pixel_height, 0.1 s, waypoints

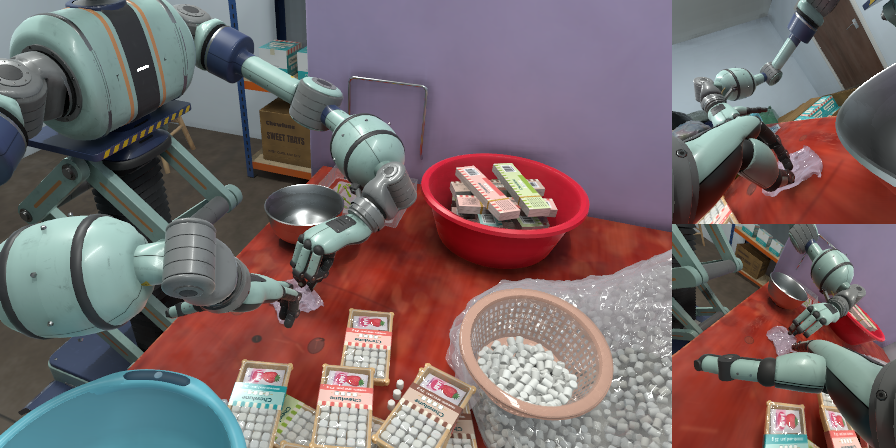R -118 516 490, -4 100 -9, 48 10 87, 96, tips 109 6 79, 25 136 106, 5 113 114, -14 98 111. L -52 548 647, -35 90 -26, 72 43 54, 0, tips 15 -36 125, 21 -48 121, 6 -44 74, -10 -41 66. Camera 575, 0 55 83, 100 0 0

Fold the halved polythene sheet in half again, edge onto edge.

R232340057500523499499t500500500i500499501m500507500r500507501 L305283027500501499500t501497499i500502499m500500500r500500500
